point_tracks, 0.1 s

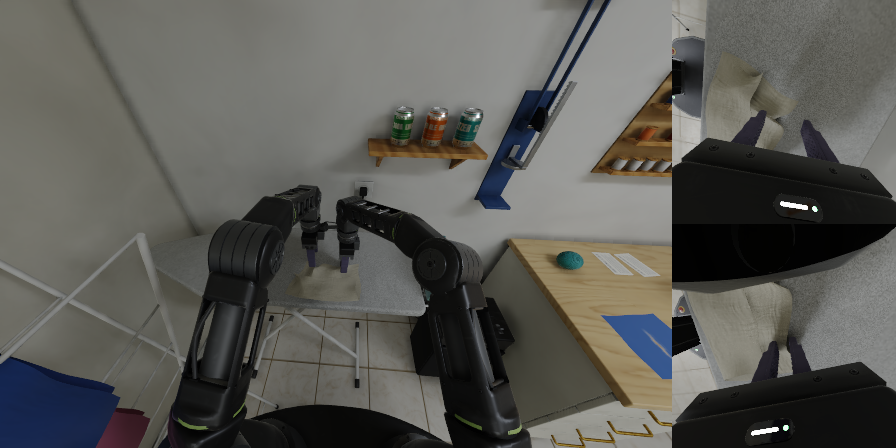R 29 158 835, -5 79 61, -1 -62 79, 20. L -84 119 829, 0 76 64, 4 -64 76, 61. Camera 1560, 0 -76 -65
0: (345.1, 241.8, 0.761)
1: (342.9, 269.7, 0.819)
2: (342.5, 261.5, 0.850)
10: (310.1, 231.1, 0.752)
11: (313.6, 247.3, 0.860)
12: (311.0, 263.7, 0.798)

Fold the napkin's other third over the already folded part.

0: (345.0, 241.9, 0.760)
1: (342.8, 269.8, 0.819)
2: (342.4, 261.6, 0.850)
